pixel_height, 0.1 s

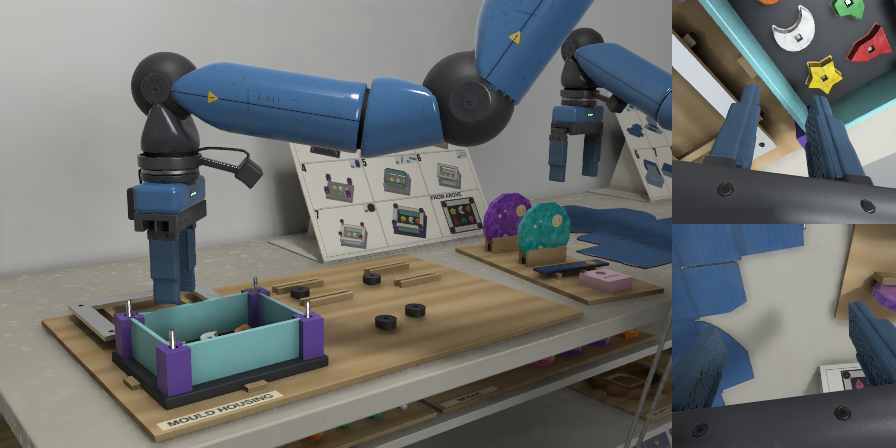R 444 204 1402, 0 100 0, -77 0 -63, 94. L -182 255 832, 0 100 0, -16 0 -99, 37. Base. Camera 345, 0 21 98, 100 -1 0

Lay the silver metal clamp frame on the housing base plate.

R573171141 L183274091500452500500 B500500500
